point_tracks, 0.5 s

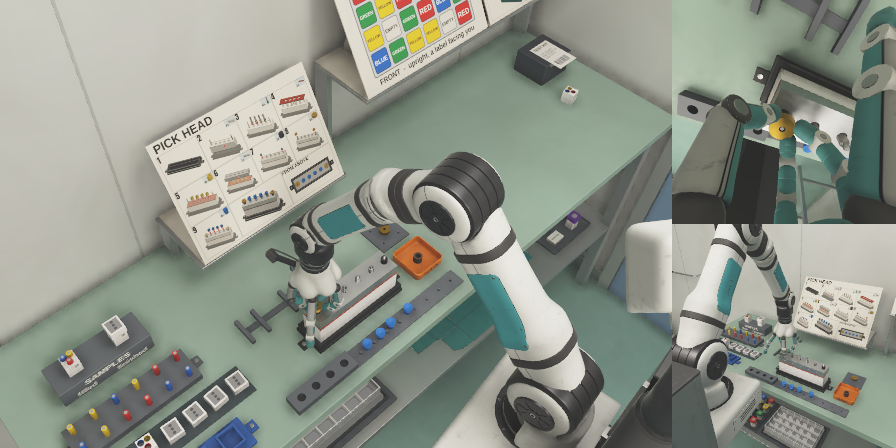R -42 170 1515, 0 63 78, 98 -15 12, 20, tips 0 -18 146, 100 -32 140, 13 11 144, -8 18 146, -89 -29 145. Camera 1409, 0 -63 -78
0: (314.0, 270.1, 1.422)
1: (306.1, 304.4, 1.513)
2: (324.6, 301.3, 1.518)
3: (0.000, -0.018, 0.146)
4: (0.100, -0.032, 0.140)
5: (0.013, 0.011, 0.144)
6: (-0.008, 0.018, 0.146)
7: (-0.089, -0.029, 0.145)

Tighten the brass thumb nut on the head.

0: (314.4, 270.3, 1.420)
1: (305.5, 304.8, 1.511)
2: (326.0, 301.3, 1.516)
3: (0.000, -0.020, 0.145)
5: (0.014, 0.012, 0.144)
6: (-0.009, 0.020, 0.145)
